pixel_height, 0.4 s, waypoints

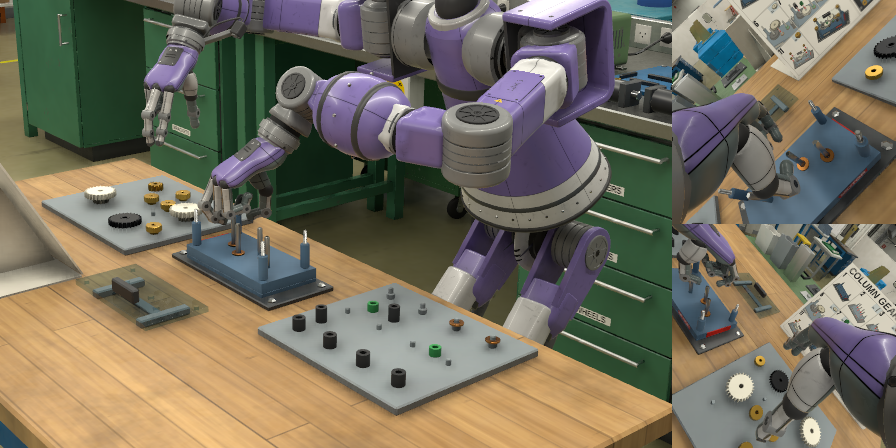R -264 500 1813, -1 100 0, -43 0 -90, 96, tips 15 -12 123, 24 106 124, 6 106 125, -10 41 66. L -142 584 1584, 0 100 0, 91 0 40, 17, tips 17 -25 106, 17 -69 108, 7 -44 74, -10 -40 66. Base. Camera 662, 0 34 94, 100 -1 0

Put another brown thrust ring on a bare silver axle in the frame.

R174129162t500501500i500500500m500500500r500500500 L257205118500501500501t500501500i500499500m500500500r500500500 B500500500
